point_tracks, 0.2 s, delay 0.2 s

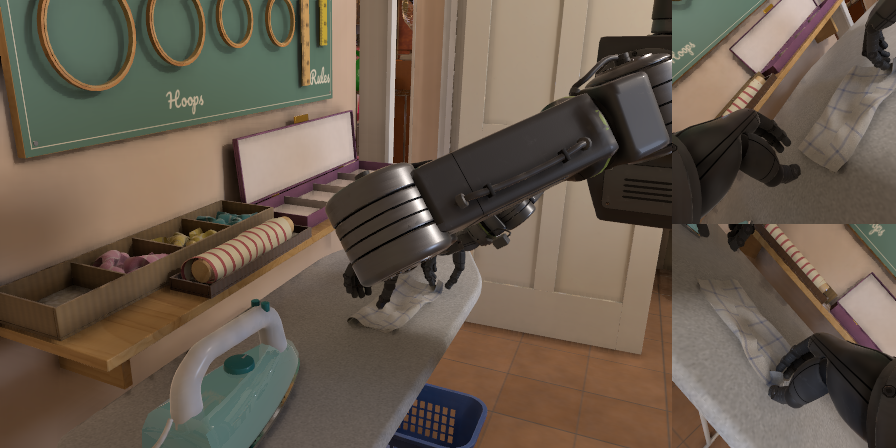R 207 115 1155, -13 93 34, -96 -21 20, 18, tips 13 24 104, 18 55 105, 3 54 105, -11 55 103, -23 57 92. L 63 122 980, -11 88 46, 56 44 -70, 26, tips 12 -20 104, 18 -59 105, 3 -58 105, -11 -59 102, -23 -61 92. Base. Camera 1366, 0 -95 -30
0: (451.5, 224.5, 1.114)
1: (449.1, 282.9, 1.151)
2: (430.0, 278.6, 1.158)
3: (0.013, 0.024, 0.104)
4: (0.018, 0.055, 0.105)
5: (0.003, 0.054, 0.105)
6: (-0.011, 0.055, 0.103)
7: (-0.023, 0.057, 0.092)
10: (383.2, 233.1, 0.925)
11: (380.7, 302.6, 0.964)
12: (364.3, 288.3, 0.996)
13: (0.012, -0.020, 0.104)
14: (0.018, -0.059, 0.105)
15: (0.003, -0.058, 0.105)
16: (-0.011, -0.059, 0.102)
17: (-0.023, -0.061, 0.092)
base: (0.000, 0.000, 0.000)

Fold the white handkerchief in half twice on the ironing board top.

0: (452.0, 225.7, 1.118)
1: (446.7, 283.4, 1.156)
2: (433.5, 280.4, 1.161)
3: (0.013, 0.030, 0.104)
4: (0.018, 0.049, 0.105)
5: (0.003, 0.047, 0.105)
6: (-0.011, 0.045, 0.103)
7: (-0.023, 0.048, 0.092)
10: (383.3, 233.0, 0.925)
11: (380.8, 302.5, 0.964)
12: (364.4, 288.3, 0.996)
13: (0.013, -0.020, 0.104)
14: (0.018, -0.058, 0.105)
15: (0.003, -0.059, 0.105)
16: (-0.011, -0.060, 0.102)
